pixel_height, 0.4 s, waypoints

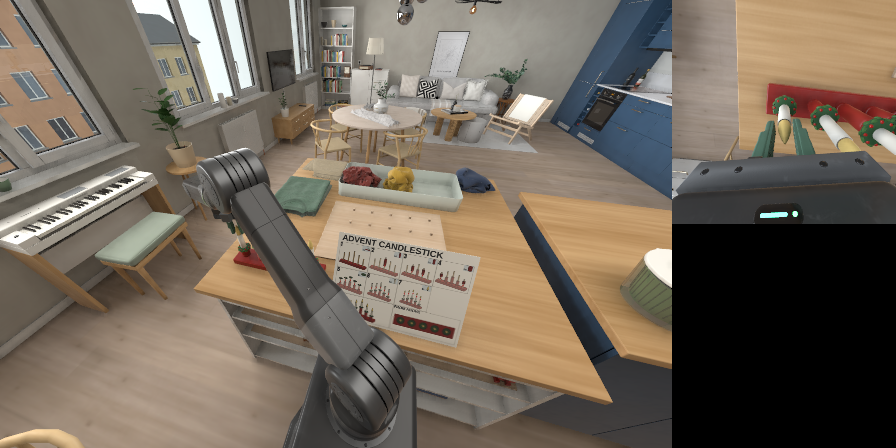R -383 585 653, 0 100 0, 100 0 -6, 24. Base. Head 15 40. Camera 755, 0 65 76, 100 0 0

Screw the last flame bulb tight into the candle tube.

R237229170500430501491 B500500500 E499500
